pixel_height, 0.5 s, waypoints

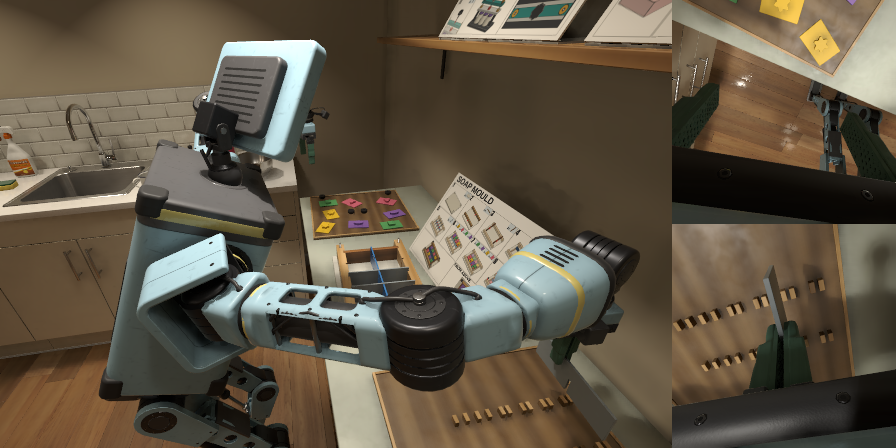R 377 522 416, 0 100 0, 100 0 9, 3. L -122 393 1202, 0 100 0, 33 0 -94, 110. Base. Camera 674, -2 49 87, 100 4 0

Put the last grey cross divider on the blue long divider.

R483297164500561501497 L306155281500500500500 B500500500
